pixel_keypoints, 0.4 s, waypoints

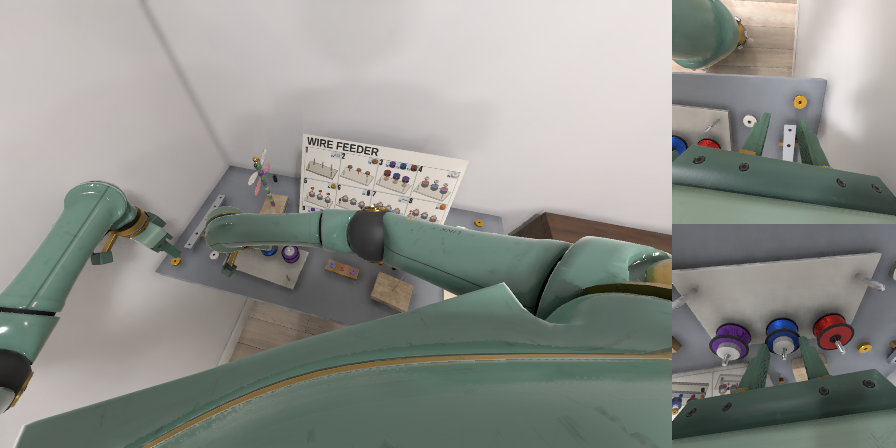R -203 55 650, 6 21 98, -99 -14 9, 41. L -451 69 602, 0 53 85, -91 -36 22, 38. Base. Head -15 58. Camera 641, 0 -53 -85

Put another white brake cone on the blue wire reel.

R411516502439529502422524501 L299502501 B500500500 E500500
